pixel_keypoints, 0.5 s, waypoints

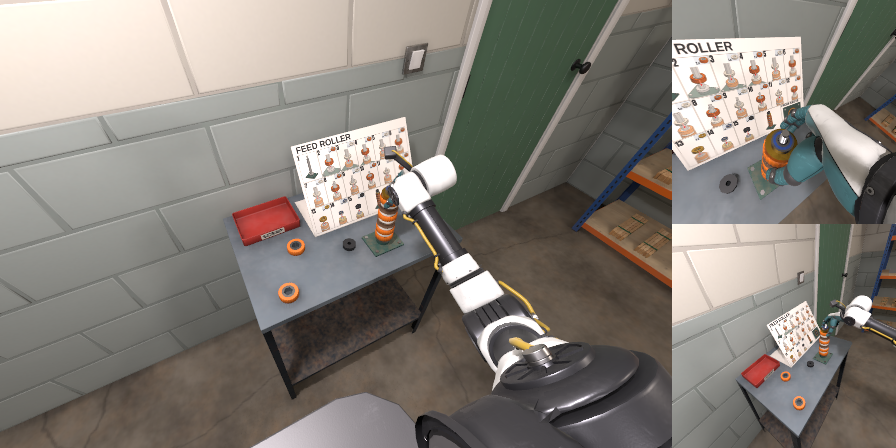R 157 -81 827, -39 50 77, 40 -67 63, 68, tips 15 5 124, 23 88 125, 6 88 125, -10 40 66, -21 39 60. Base. Head -26 46. Camera 753, 0 -68 -73

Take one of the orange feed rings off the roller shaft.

R580416503551466515557448491t503539493i499477498m500477497r500500497l500500497 B500500500
